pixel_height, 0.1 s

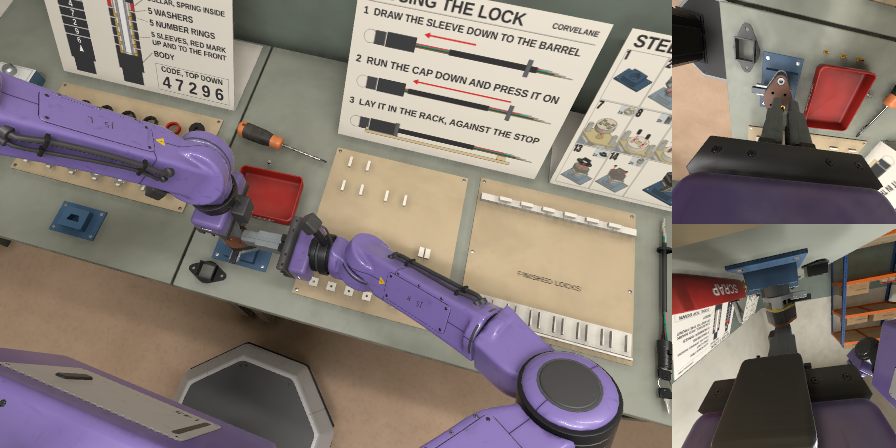R -152 702 247, -94 20 27, -27 1 -96, 0. L -178 687 265, 0 100 1, 28 -1 96, 11. Base. Camera 787, 0 93 36, 100 0 0

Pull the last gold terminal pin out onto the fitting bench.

R251238081499500499500 L236227087499500500500 B500500500
